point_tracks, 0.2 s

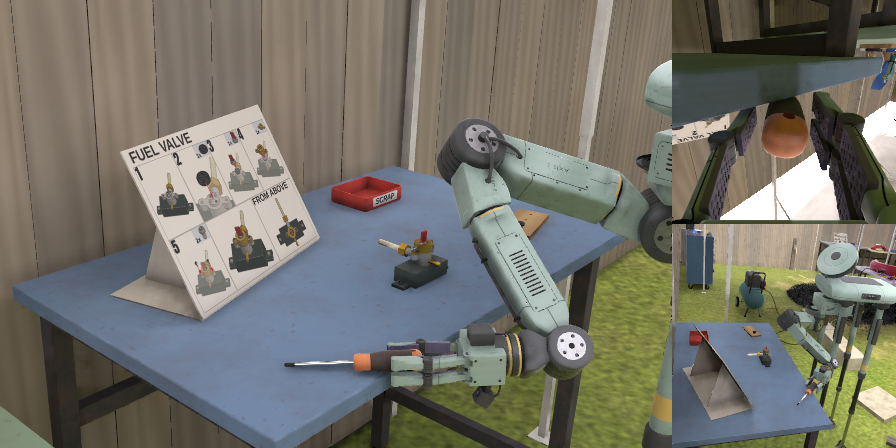R 96 201 1219, -100 4 -2, 4 35 -93, 50. Base. Camera 631, 3 -94 -35
0: (480.7, 355.4, 1.222)
1: (397.5, 347.3, 1.252)
2: (402.8, 371.4, 1.187)
base: (0.000, 0.000, 0.000)

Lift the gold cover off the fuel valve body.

0: (481.1, 351.7, 1.221)
1: (397.9, 343.5, 1.251)
2: (403.1, 367.4, 1.186)
